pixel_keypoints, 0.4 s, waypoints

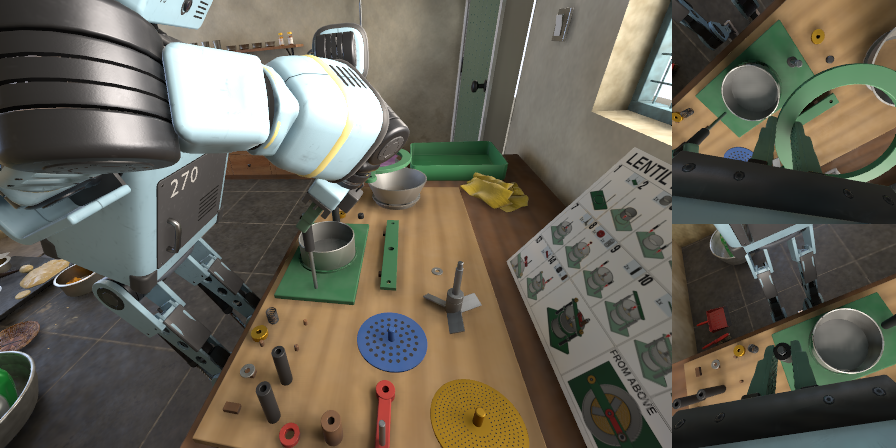R -52 -6 543, -51 59 63, 36 -51 78, 18. L 19 -133 656, 9 85 52, 87 -32 37, 19. Base. Camera 1265, -9 -85 -52

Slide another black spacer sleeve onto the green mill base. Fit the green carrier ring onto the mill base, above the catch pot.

R508489583474549586478540558 L503323499511406494504410505 B500500500
